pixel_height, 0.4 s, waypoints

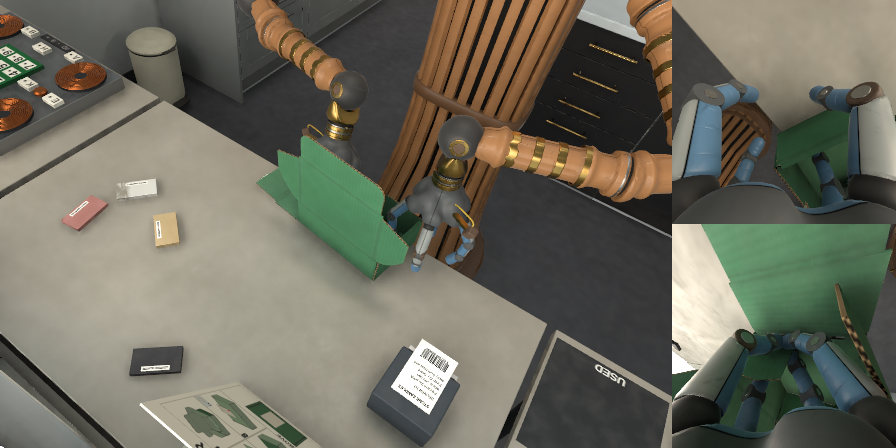R 43 851 735, -15 91 -40, 98 8 -19, 2, tips 0 -12 177, 9 -2 177, -3 9 178, -12 0 178. L 277 821 611, -1 99 -16, -42 -15 -89, 102, tips 0 61 179, 60 0 179, 0 -61 179, -66 0 179. Base. Camera 871, 7 78 63, 100 -10 0

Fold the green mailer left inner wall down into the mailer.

R318208010501500500498t500519488i472503480m503469478r531500478 L424250056488530503512t500505500i506500500m500494500r497501499 B500500500
